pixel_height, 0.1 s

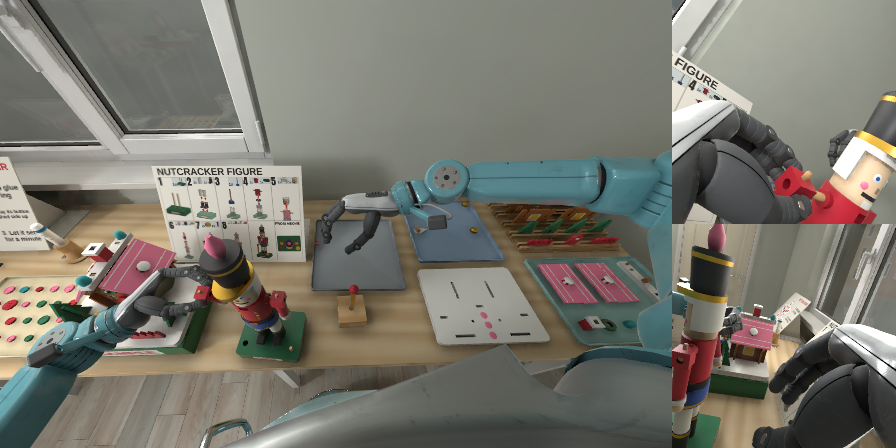R 7 362 274, -47 82 -34, -87 -34 37, 32, tips 15 23 124, 24 70 125, 6 71 125. L -244 390 180, 100 6 -6, -8 27 -96, 17, tips 15 -30 124, 24 -62 125, 7 -62 126. Base. Head -16 48. Camera 624, 0 74 67, 100 0 0

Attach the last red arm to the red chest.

R338242262500500500499t500500500i500499500m500500500 L203291234500500500485t501486496i499507498m499508497
